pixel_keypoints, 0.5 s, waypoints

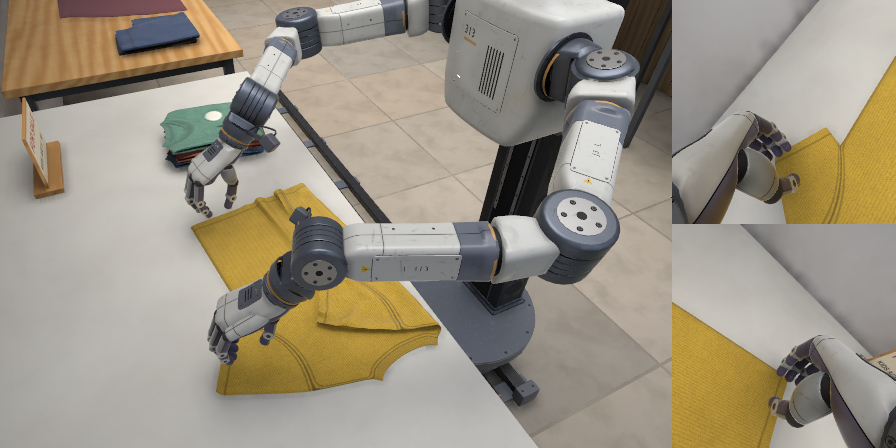R -238 -35 967, -3 75 66, -85 33 -42, 28, tips 15 25 124, 21 68 125, 4 68 125, -12 68 122, -28 71 109. L -133 175 735, -3 74 67, 99 -4 10, 30, tips 15 -24 124, 21 -69 126, 4 -70 126, -12 -70 122, -27 -72 109. Base. Camera 685, 0 -74 -67

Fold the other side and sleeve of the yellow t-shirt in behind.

R358415501377483501358493504t501501500i500500500m500499500r500500500l500500500 L385616503412690501379691505t501501500i500500500m500500500r500500500l500499500
